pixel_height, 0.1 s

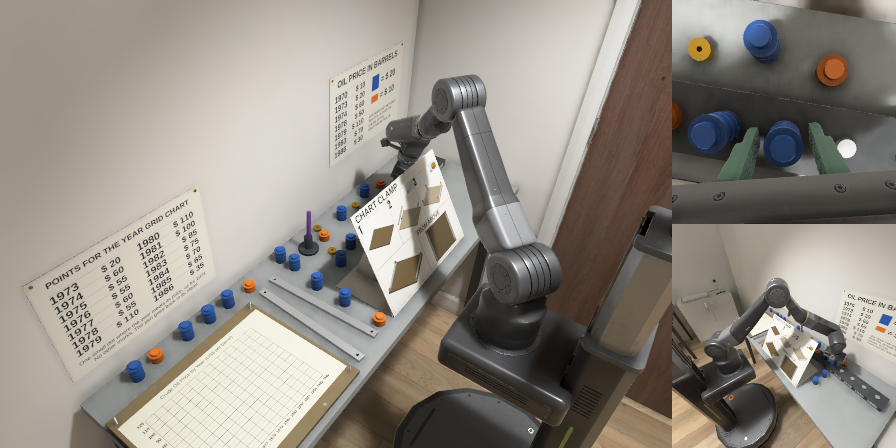R 205 971 1417, -24 97 9, 38 1 93, 50. Base. Camera 1011, 0 62 78, 100 -1 0

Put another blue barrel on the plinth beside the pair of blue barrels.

R393186042 B500500500
